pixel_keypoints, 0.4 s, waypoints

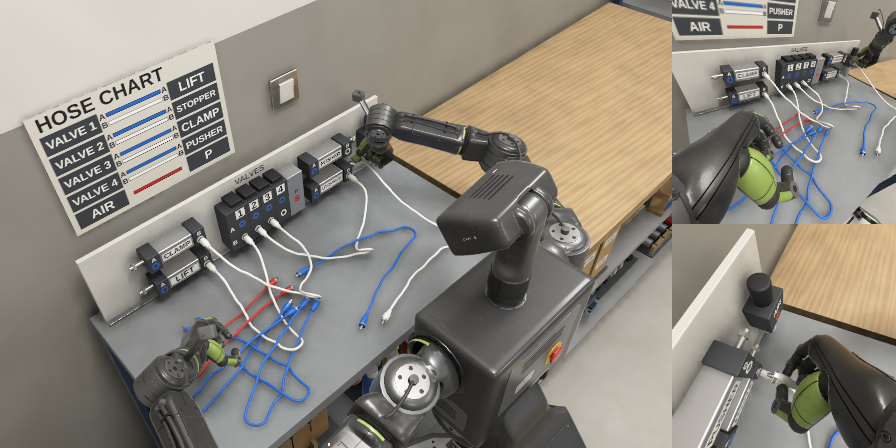R 64 -165 1619, -54 54 65, 68 -17 71, 3, tips 18 33 106, 18 57 107, 6 45 63, -10 43 56, -22 42 50. L -192 232 1155, 62 30 72, 46 61 -64, 14, tips 17 -26 107, 17 -68 108, 7 -44 74, -10 -41 66, -21 -39 60. Base. Camera 1147, -4 -71 -70

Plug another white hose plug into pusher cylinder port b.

R545364509517406510521406506t501507497i501492496m500501499r500500500l500500500 L348665500402691498395668502i500500500m500500500l500500500 B500500500
